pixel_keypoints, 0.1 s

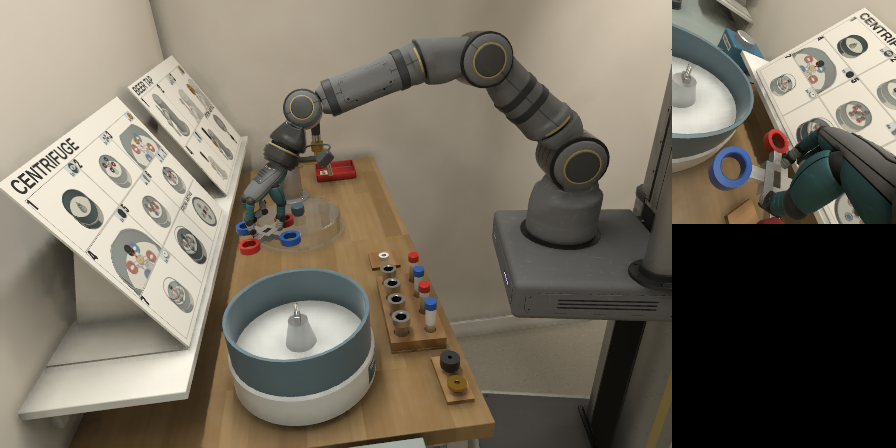R -122 8 850, 8 88 47, -84 32 -44, 20, tips 13 17 104, 12 61 105, 5 38 53. Base. Camera 563, -9 -88 -47

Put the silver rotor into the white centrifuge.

R422405465440500465427507470t501520495i503480495m500500500 B500500500
